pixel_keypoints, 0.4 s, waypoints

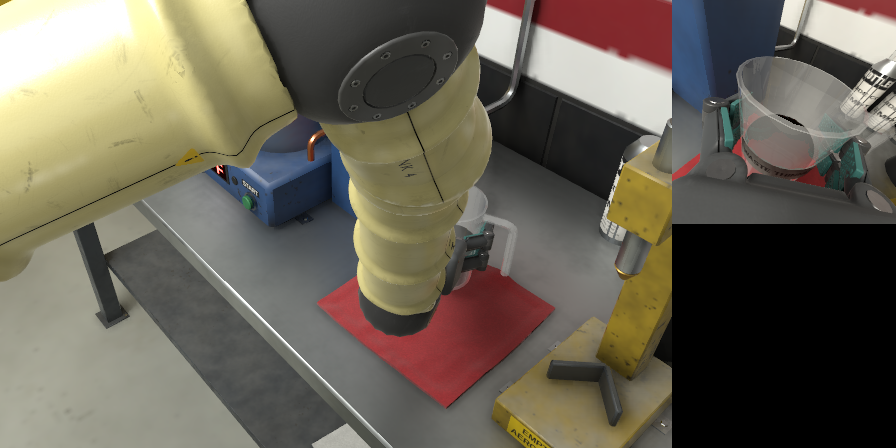R 157 9 916, 39 -30 87, 91 26 -32, 85. Camera 698, 0 -76 -65

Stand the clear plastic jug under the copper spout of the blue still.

R524583479495524474559530505
